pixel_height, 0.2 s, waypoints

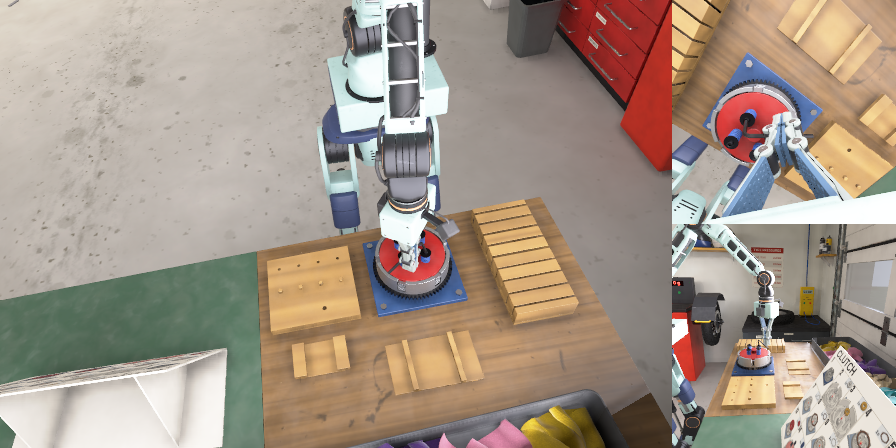R 43 767 511, 1 100 0, -50 1 -87, 0. Base. Camera 903, -10 77 62, 99 13 0

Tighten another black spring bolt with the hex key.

R395247136500487501500 B500500500
